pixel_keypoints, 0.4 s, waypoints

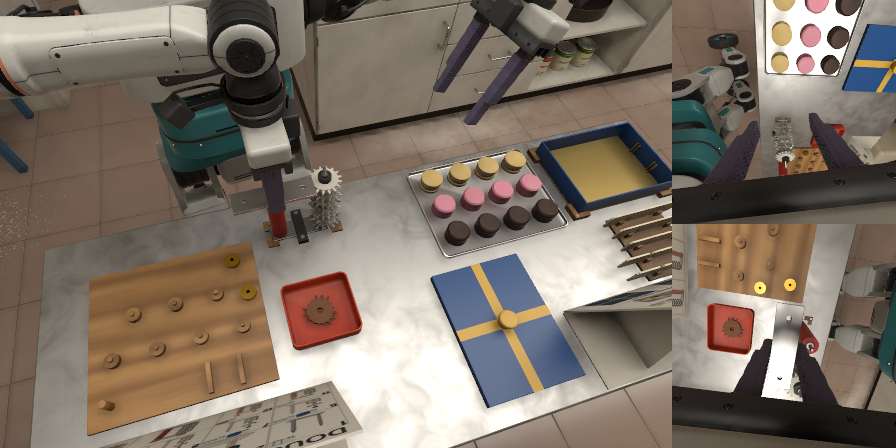R -93 -47 604, -2 51 86, -29 -83 48, 35. L 197 -200 659, -39 63 67, 48 76 -44, 72. Base. Camera 1573, 2 -51 -86

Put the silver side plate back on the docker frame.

R435355518447458518440422510 L669210500637342500603289500 B500500500
